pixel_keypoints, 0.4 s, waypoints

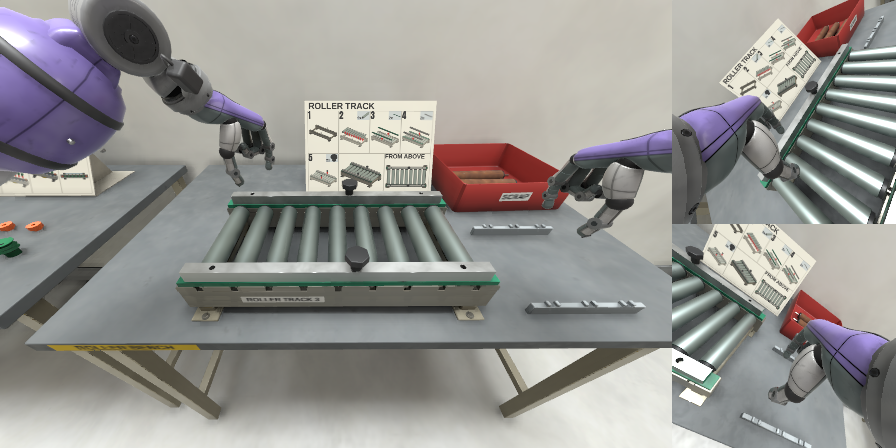R 357 -16 346, 0 78 63, 0 -63 78, 36, tips 15 12 124, 15 82 126, 7 44 74, -10 41 66. L -152 -99 417, 1 78 63, -52 54 -66, 37, tips 15 -11 124, 15 -83 125, 7 -44 74, -10 -40 66. Base. Head 0 39. Camera 1207, 0 -78 -63

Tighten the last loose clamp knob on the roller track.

R792364499745502494714467504t500499500i500500499m500500500r500500500 L272327318303465329334436372t500501500i500500500m500500499r500500500 B500500500
